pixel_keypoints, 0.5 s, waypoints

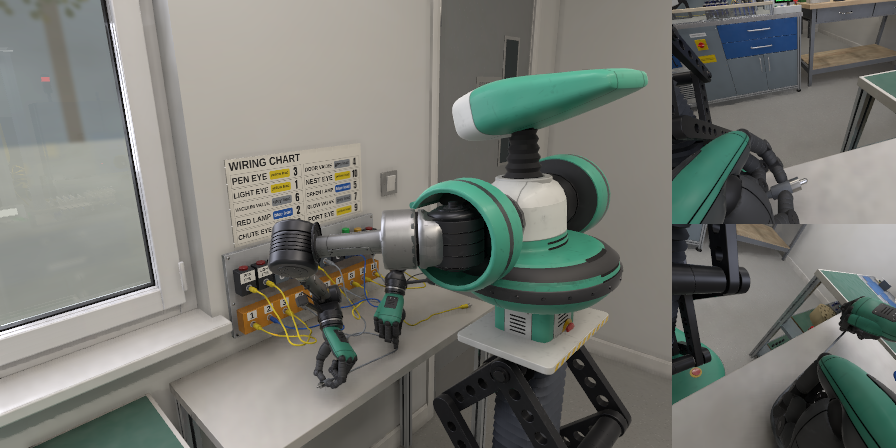R 169 339 1187, 6 97 25, -41 26 -88, 0, tips 21 44 80, 17 51 126, 6 44 74, -10 40 66, -22 38 60. L -25 382 983, -34 93 -13, -70 -16 69, 2, tips 17 -34 106, 19 -57 108, 7 -45 62, -11 -43 56, -22 -42 51. Base. Camera 666, -5 -96 -27

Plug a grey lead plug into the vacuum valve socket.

R557618500t501500500i501492497m500500500r500500500l500500500 L505667499486738496491743501t502491496i501509495m500500500r500500500l500500501 B500500500
